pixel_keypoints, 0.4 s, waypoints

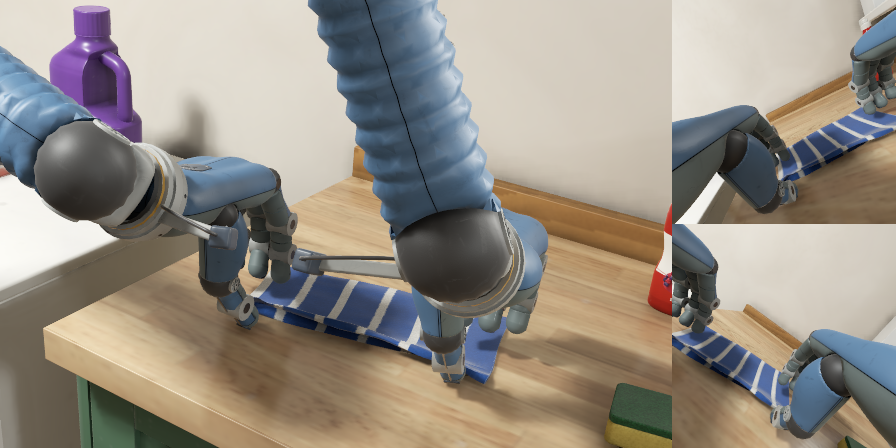R 132 118 936, 7 73 68, 37 -66 66, 49, tips 27 39 198, 37 113 200, 7 115 200, -22 116 194. L -89 71 1010, 15 74 66, -36 66 -66, 47, tips 28 -41 198, 37 -113 200, 7 -115 200, -22 -116 195. Camera 1428, 6 -91 -41

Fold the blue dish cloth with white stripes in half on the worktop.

R624553485610723479633628493t500484500i500505499m500503500r500502500 L391477485399641479432557493t497517500i500495499m500497500r500497499
